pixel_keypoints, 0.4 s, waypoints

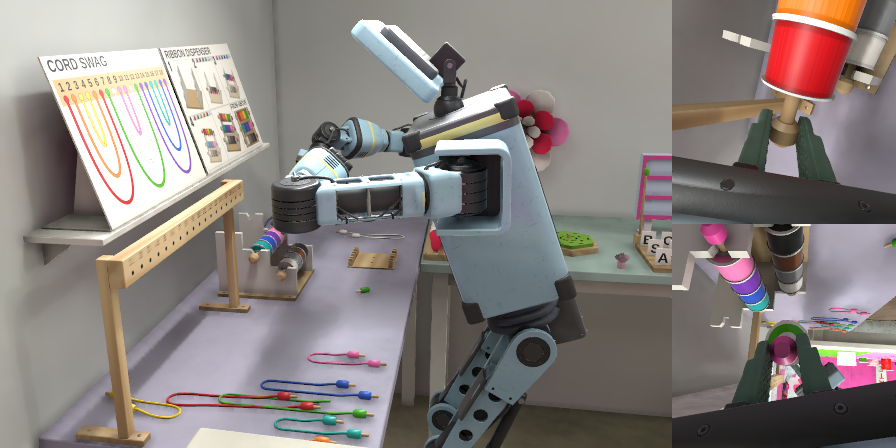R -85 -99 1860, -26 80 -54, 96 27 -7, 24. L -138 3 1621, -63 66 41, 75 65 10, 24. Base. Camera 685, -2 -96 -29

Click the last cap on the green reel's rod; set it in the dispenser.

R479408497464453496471456497 L473451500447504499441496501
